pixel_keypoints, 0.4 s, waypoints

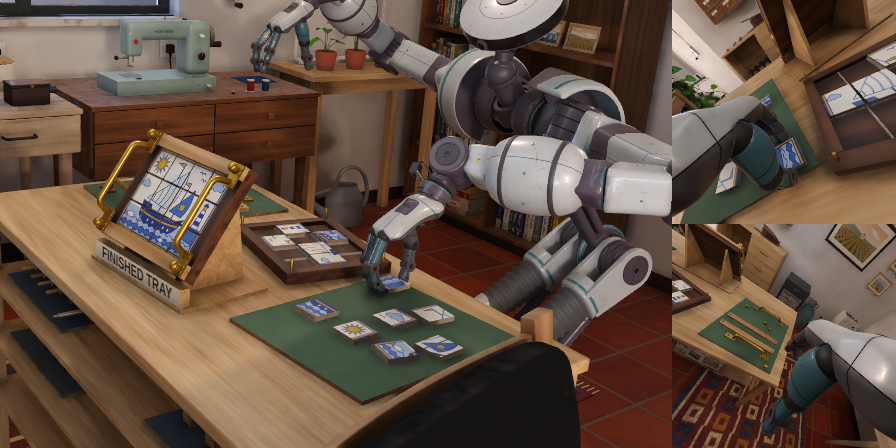R -133 -413 2400, -8 94 33, -83 12 -54, 119, tips 21 -14 152, 30 130 154, 6 130 155. L 102 102 1777, -9 95 31, 77 -13 62, 54, tips 22 -19 153, 30 -93 155, 6 -93 154. Base. Camera 693, 8 -94 -32

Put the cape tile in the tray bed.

Rt500500500i500500500m500500500 L558487499562571497540579502t500494499i500504500m500502500 B500500500
